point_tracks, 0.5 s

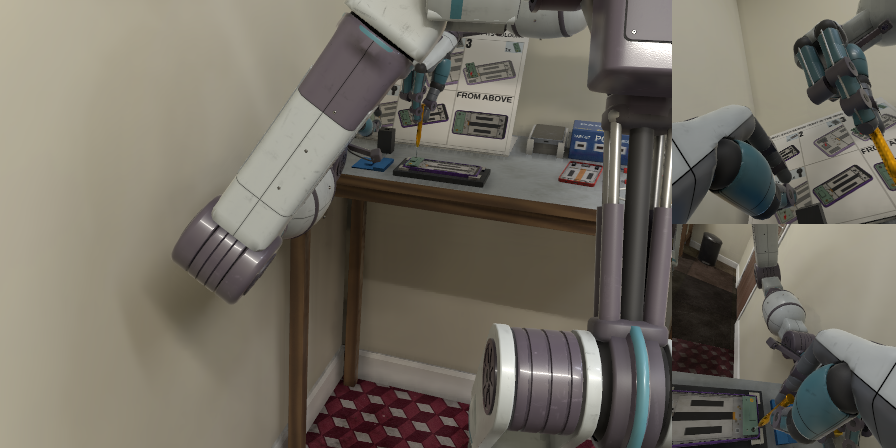R 172 -229 1461, -12 94 33, -74 14 -65, 0, tips 24 46 153, 26 69 155, 9 56 79. L 85 -232 1549, 43 5 90, 1 100 -6, 0, tips 22 -45 154, 25 -71 155, 9 -54 93. Base. Camera 1254, 3 -93 -37
0: (428.2, 52.6, 1.421)
1: (421.9, 111.6, 1.467)
2: (415.4, 111.9, 1.454)
3: (0.024, 0.046, 0.153)
4: (0.026, 0.069, 0.155)
5: (0.009, 0.056, 0.079)
10: (351.5, 105.7, 1.440)
11: (373.9, 121.0, 1.548)
12: (373.8, 111.9, 1.549)
13: (0.022, -0.045, 0.154)
14: (0.025, -0.071, 0.155)
15: (0.009, -0.054, 0.093)
base: (0.000, 0.000, 0.000)

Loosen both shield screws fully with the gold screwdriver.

0: (425.8, 53.4, 1.425)
1: (419.9, 112.4, 1.470)
2: (416.2, 113.3, 1.453)
3: (0.026, 0.064, 0.147)
4: (0.027, 0.051, 0.148)
10: (351.3, 105.8, 1.441)
11: (373.8, 121.2, 1.548)
12: (373.7, 111.9, 1.550)
14: (0.024, -0.071, 0.156)
15: (0.009, -0.055, 0.093)
